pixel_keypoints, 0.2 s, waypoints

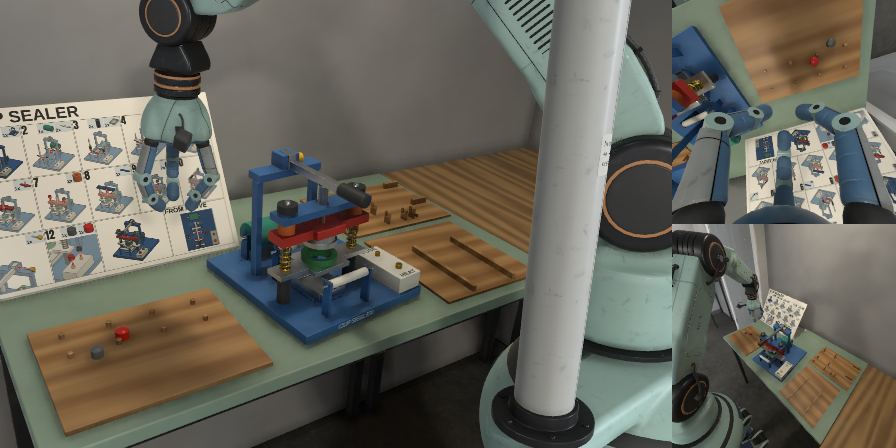R -228 -37 895, -13 90 41, -97 -20 15, 32, tips 0 -24 146, 21 12 146, -21 12 147. Base. Camera 571, 7 -90 -43

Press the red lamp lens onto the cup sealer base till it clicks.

R319378494337506491303492499t500500500i500501500m500500500 B500500500
